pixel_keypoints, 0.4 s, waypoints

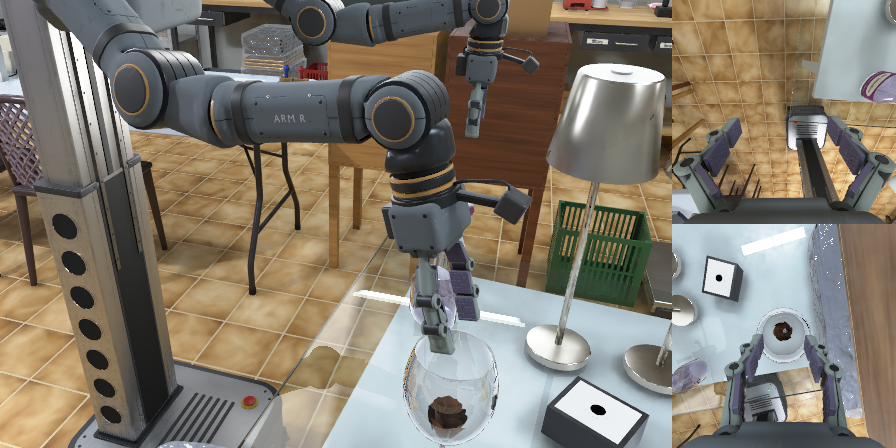R 125 103 618, 25 92 30, -57 39 -73, 55. L 272 -190 1144, 0 88 48, -30 45 -84, 106. Camera 636, 0 -88 -48

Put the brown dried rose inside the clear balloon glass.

R577423481618558489583615475 L644263500633370500640340500
